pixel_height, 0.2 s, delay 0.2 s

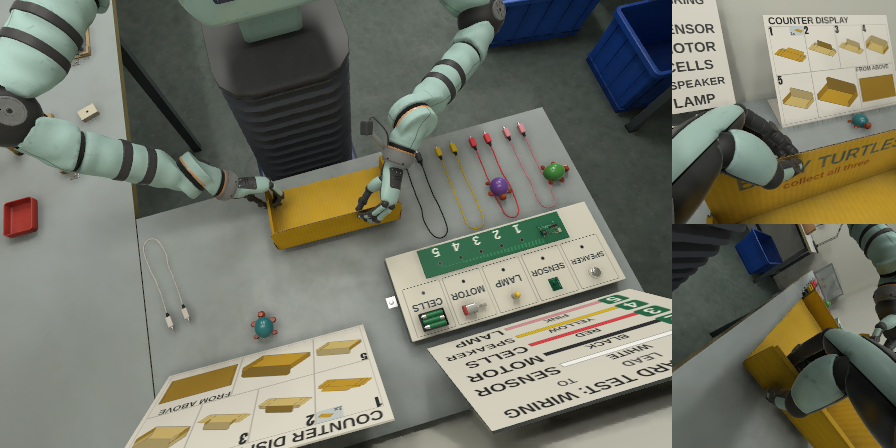R -203 828 342, 18 96 -22, 94 -11 31, 8, tips 12 30 103, 17 50 104, 2 51 103. L 10 734 282, -66 71 -26, -28 9 95, 2, tips 15 -33 103, 18 -48 105, 7 -48 104. Base. Camera 853, -5 94 33, 100 6 0

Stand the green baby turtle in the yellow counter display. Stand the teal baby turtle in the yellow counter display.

R265197059501500497551t501473502i501526501m501526502 L390194150498491502548t498527502i500475501m499476502 B500500500
